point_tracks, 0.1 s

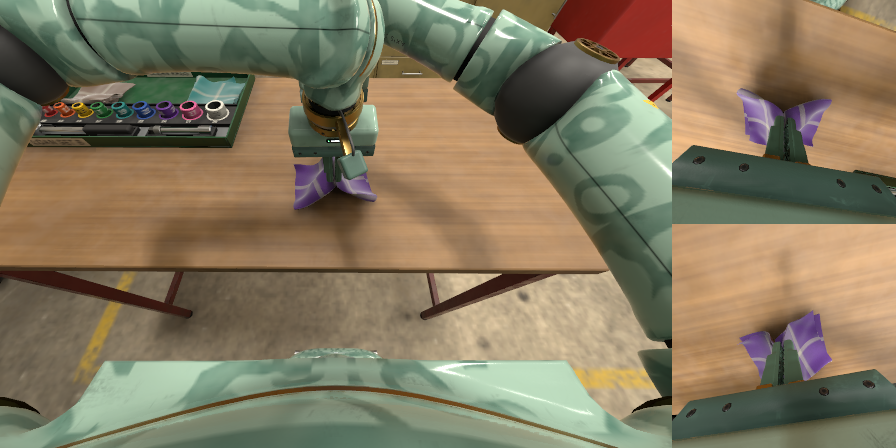R -4 -177 449, 0 61 79, 100 -2 1, 3. L -4 -88 390, 0 37 93, -100 2 -1, 4. Base. Head 0 60. Camera 383, 0 -50 -87
0: (332.5, 64.5, 0.354)
1: (327.3, 134.8, 0.449)
2: (339.0, 134.6, 0.449)
10: (332.2, 116.7, 0.279)
11: (326.2, 172.8, 0.390)
12: (339.8, 172.5, 0.390)
base: (0.000, 0.000, 0.000)
head: (-0.001, 1.051)

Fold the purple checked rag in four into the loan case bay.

0: (334.8, 44.5, 0.332)
1: (327.9, 122.8, 0.427)
2: (341.5, 122.9, 0.427)
10: (330.6, 96.7, 0.257)
11: (326.1, 162.1, 0.368)
12: (338.3, 162.1, 0.368)
